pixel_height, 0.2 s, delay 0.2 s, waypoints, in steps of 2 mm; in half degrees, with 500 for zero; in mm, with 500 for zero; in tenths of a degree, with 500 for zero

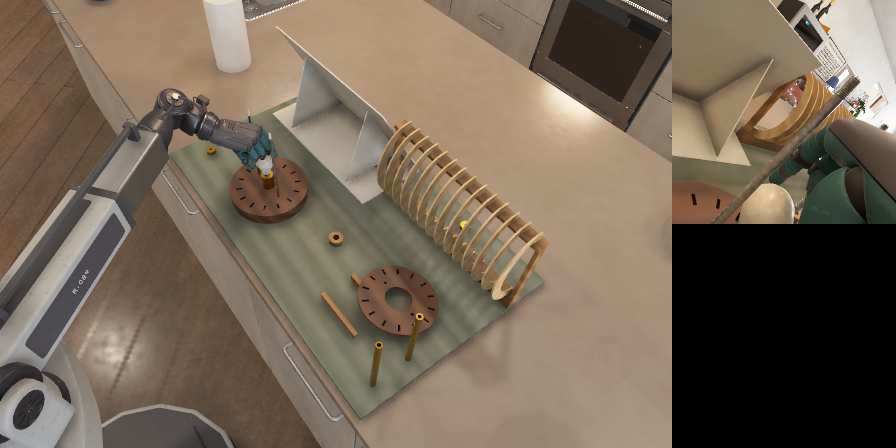R -169 858 839, 41 91 -6, 90 -41 -11, 24, tips 5 15 122, 25 71 124, 7 36 82, -8 31 76, -18 33 67. Base. Camera 1918, 0 80 60, 100 0 0

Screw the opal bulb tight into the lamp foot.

R263157530501499499476t498517499i503483497m500500500r500500500l500499499 B500500500
